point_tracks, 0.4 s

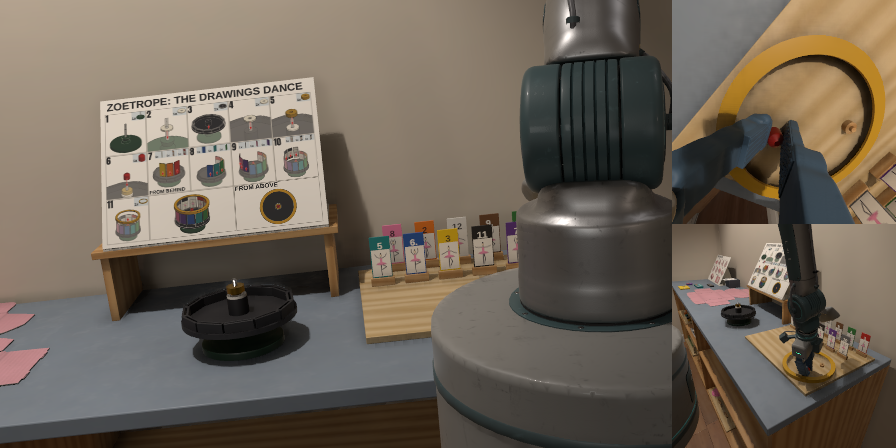R 400 109 1269, -1 89 45, -47 -40 79, 15. Base. Camera 1213, -11 -97 -23
0: (587.3, 224.2, 1.215)
1: (583.4, 293.8, 1.255)
2: (568.4, 283.9, 1.282)
base: (0.000, 0.000, 0.000)

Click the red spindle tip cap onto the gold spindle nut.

0: (587.2, 215.4, 1.211)
1: (582.3, 284.7, 1.253)
2: (569.4, 276.5, 1.277)
